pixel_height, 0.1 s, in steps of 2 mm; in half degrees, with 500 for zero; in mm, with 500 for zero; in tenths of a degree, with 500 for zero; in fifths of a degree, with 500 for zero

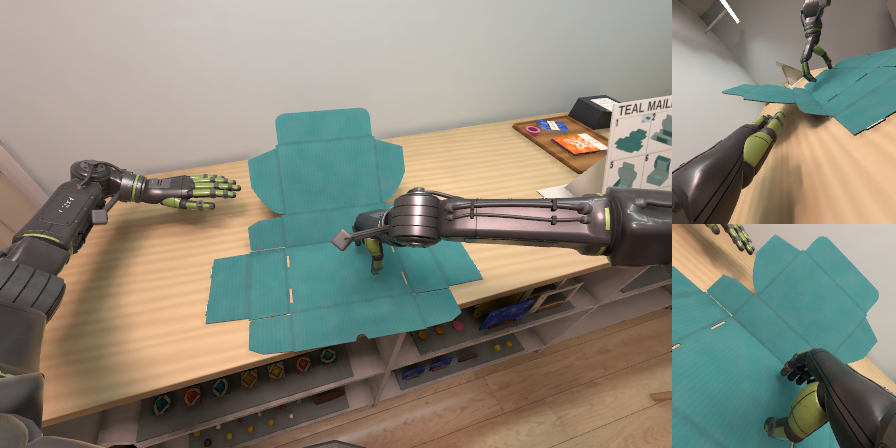R 66 482 380, 0 100 0, -30 0 95, 62, tips 15 8 124, 21 85 125, 4 85 125, -12 86 122, -27 88 109. L -311 498 505, 41 91 11, -88 42 -23, 30, tips 55 -103 75, 26 -143 97, 4 -154 102, -18 -145 97, -40 -123 85. Base. Head 12 46. Camera 1379, 0 72 69, 100 0 0

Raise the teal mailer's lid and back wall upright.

R384250448500494500499t500500500i500500500m500500500r500501500l500501500 L207212440500501501501t500500500i500500500m500500500r500499500l500500500 B500500500 E500500
